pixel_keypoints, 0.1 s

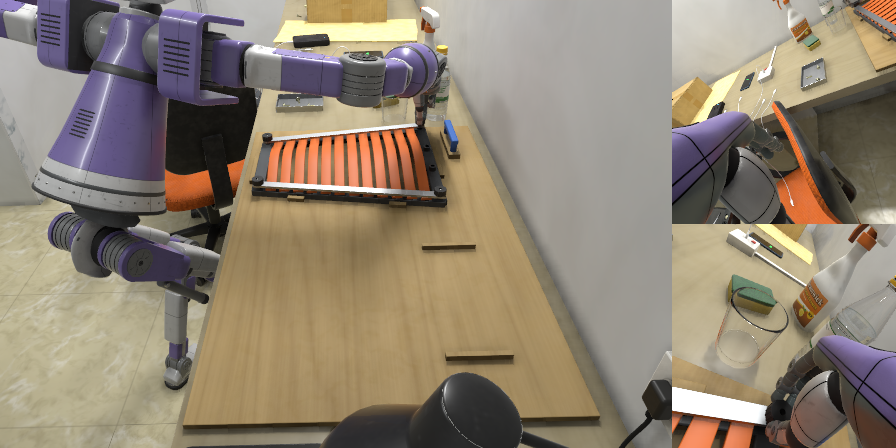R 237 -296 1447, 3 80 60, 21 -60 77, 17, tips 16 30 124, 24 61 125, 6 63 125, -10 43 55. L -630 -512 1516, 2 79 61, -90 29 -34, 96, tips 15 12 123, 21 -106 124, 4 -106 125, -13 -107 122. Base. Camera 1479, -3 -79 -61

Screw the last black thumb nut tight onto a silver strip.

R586281500581345505584340496t502521493i497490497m499489495r500500500 L274176500 B500500500
